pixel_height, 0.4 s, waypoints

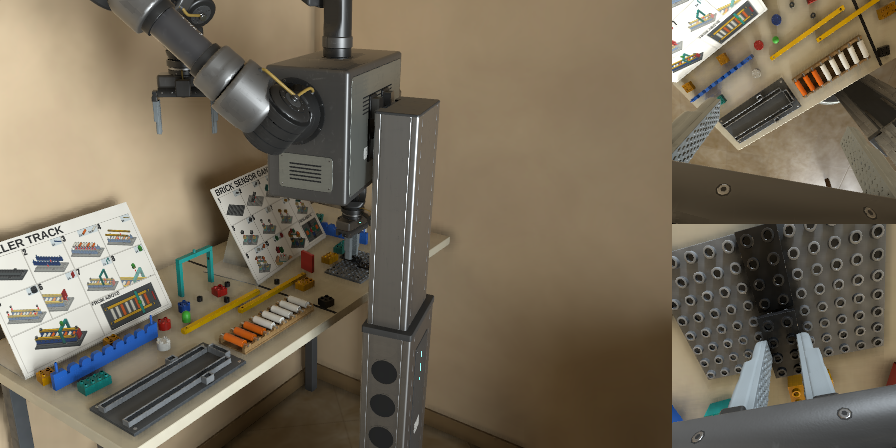R 60 816 1870, 0 100 1, -56 0 -83, 25. L -329 344 1479, 0 100 0, 99 0 13, 110. Base. Camera 855, 1 36 93, 100 -2 0

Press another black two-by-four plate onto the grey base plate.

R350254034499500499475 L186127511 B500500500
